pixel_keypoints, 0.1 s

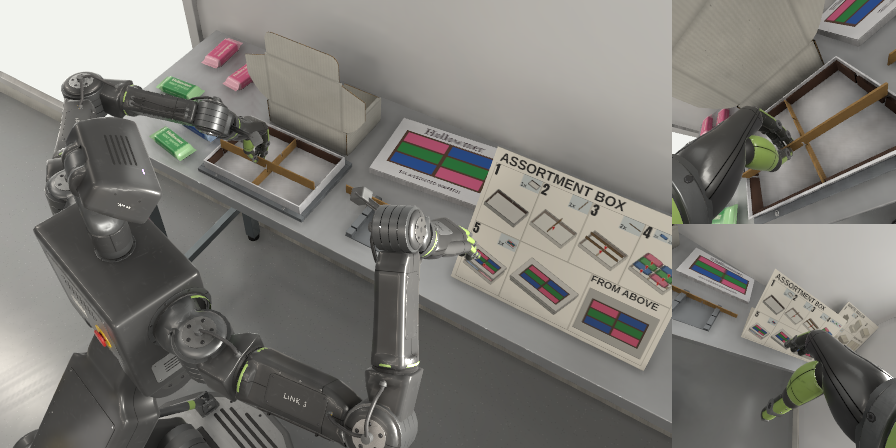R 164 69 1282, 3 64 76, 75 -52 41, 96, tips 15 -12 123, 21 106 124, 4 106 125, -13 107 122, -28 104 102. L -188 -160 1811, 3 65 76, -55 65 -53, 0, tips 14 -41 123, 24 -54 125, 5 -54 125, -10 -43 55, -22 -42 50. Base. Camera 1329, -3 -64 -76

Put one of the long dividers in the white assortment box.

R601491500571588500619533500 L415344502418404502423397502t501482492i497510496m500511495r500501500l501501501 B500500500
